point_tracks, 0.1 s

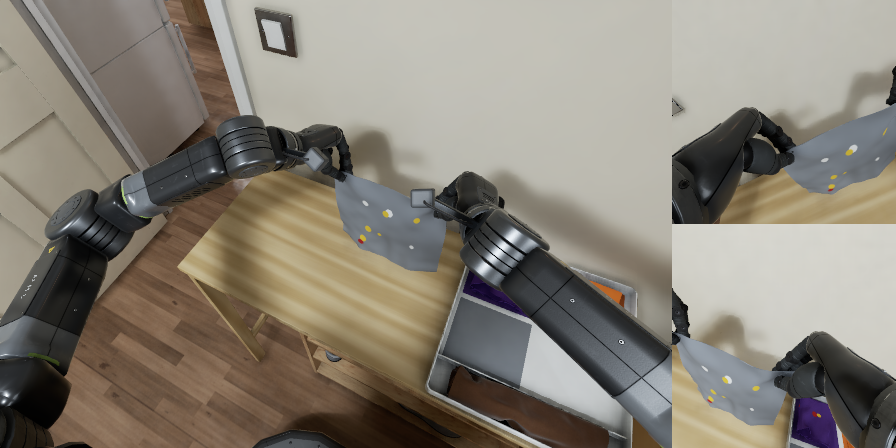R 179 -27 624, -21 21 96, 45 -85 28, 0, tips 14 39 125, 25 50 126, 5 49 127, -10 43 56, -22 42 51. L 13 -98 686, 40 48 78, -46 84 -28, 0, tips 15 -38 125, 25 -49 125, 8 -53 127, -10 -43 56, -22 -42 51. Base. Camera 1613, -5 -58 -81
0: (482.1, 186.1, 0.510)
1: (438.0, 212.3, 0.622)
2: (442.3, 202.5, 0.627)
3: (0.014, 0.039, 0.125)
4: (0.025, 0.050, 0.126)
5: (0.005, 0.049, 0.127)
6: (-0.010, 0.043, 0.056)
7: (-0.022, 0.042, 0.051)
10: (313.0, 126.9, 0.592)
11: (339.3, 175.0, 0.684)
12: (344.2, 166.4, 0.689)
13: (0.015, -0.038, 0.125)
14: (0.025, -0.049, 0.125)
15: (0.008, -0.053, 0.127)
16: (-0.010, -0.043, 0.056)
17: (-0.022, -0.042, 0.051)
base: (0.000, 0.000, 0.000)

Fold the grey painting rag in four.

0: (487.4, 176.3, 0.526)
1: (444.3, 202.7, 0.638)
2: (448.5, 193.1, 0.644)
3: (0.017, 0.057, 0.119)
4: (0.022, 0.042, 0.123)
5: (0.005, 0.040, 0.121)
6: (-0.011, 0.043, 0.056)
7: (-0.021, 0.041, 0.051)
10: (321.8, 120.1, 0.607)
11: (346.9, 166.7, 0.700)
12: (351.5, 158.2, 0.705)
13: (0.016, -0.058, 0.118)
14: (0.022, -0.041, 0.122)
15: (0.006, -0.043, 0.121)
17: (-0.021, -0.042, 0.052)
